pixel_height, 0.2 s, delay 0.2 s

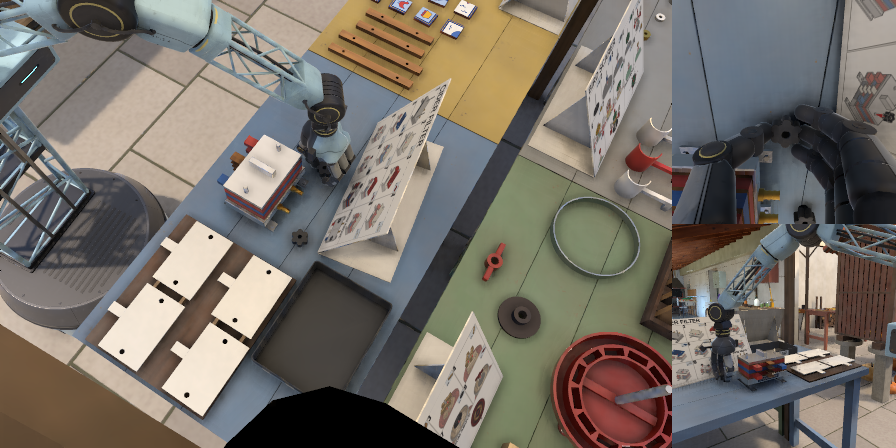R 4 1200 706, 0 100 0, 86 0 -51, 32, tips 0 -26 176, 30 22 177, 0 29 178, -30 22 177. Base. Camera 1222, 3 91 41, 100 -3 0

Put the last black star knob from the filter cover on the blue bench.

R323165023500500500503t500498500i500503501m500502500r500503501 B500500500
